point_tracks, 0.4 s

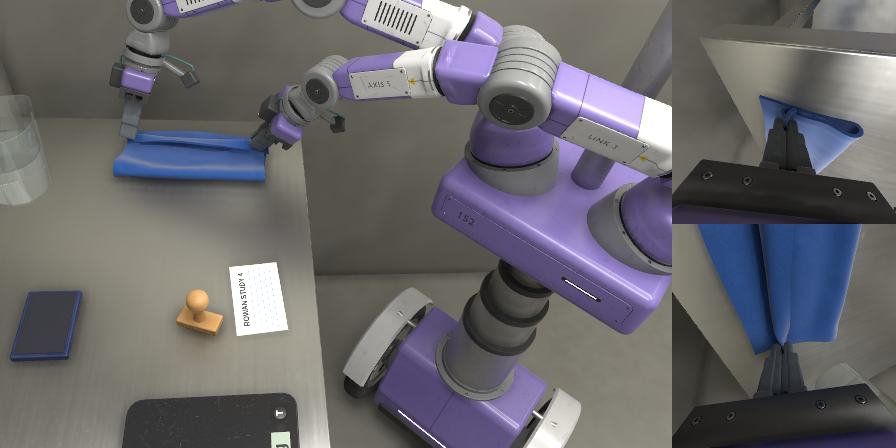R -384 -174 1075, -34 84 42, 16 50 -85, 4. L -144 -157 1092, -60 31 74, -13 87 -48, 5. Camera 762, 11 -66 -75
0: (140.5, 67.4, 1.024)
1: (128.6, 126.9, 1.085)
2: (126.7, 131.4, 1.065)
10: (293.1, 110.7, 1.004)
11: (257.0, 145.0, 1.086)
12: (259.6, 134.3, 1.098)

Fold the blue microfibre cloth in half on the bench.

0: (140.0, 63.8, 1.019)
1: (129.6, 120.1, 1.097)
2: (124.8, 132.3, 1.042)
10: (293.7, 107.5, 0.998)
11: (254.9, 152.5, 1.070)
12: (262.5, 121.6, 1.104)
